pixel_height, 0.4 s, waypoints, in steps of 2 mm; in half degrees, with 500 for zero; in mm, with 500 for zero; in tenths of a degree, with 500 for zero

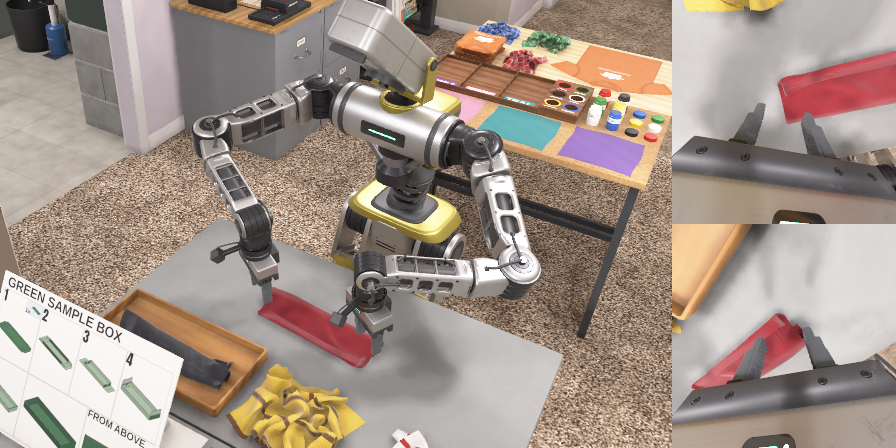R -117 1056 1172, 6 99 12, -49 -8 87, 52. L 120 1057 1028, 7 99 11, -49 -7 87, 52. Base. Camera 1952, 3 59 80, 100 -5 0

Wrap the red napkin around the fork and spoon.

R264284449496531507500 L370333448496531506500 B500500500
